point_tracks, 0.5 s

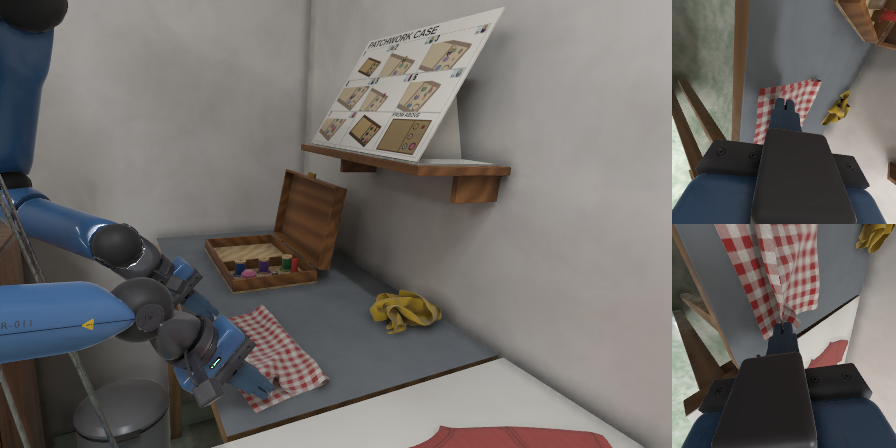R -112 241 609, 54 63 56, 63 -74 23, 2. L -255 177 827, 54 63 56, 63 -74 22, 2. Base. Camera 420, 6 -97 -24
0: (201.6, 348.3, 0.541)
1: (254.9, 391.1, 0.606)
2: (264.7, 379.0, 0.611)
10: (162.5, 277.6, 0.759)
11: (212.3, 306.2, 0.829)
12: (204.8, 314.6, 0.824)
base: (0.000, 0.000, 0.000)

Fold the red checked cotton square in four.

0: (193.2, 353.5, 0.532)
1: (248.6, 396.0, 0.597)
2: (257.9, 384.4, 0.602)
10: (162.5, 277.7, 0.759)
11: (212.1, 306.5, 0.829)
12: (205.1, 314.3, 0.825)
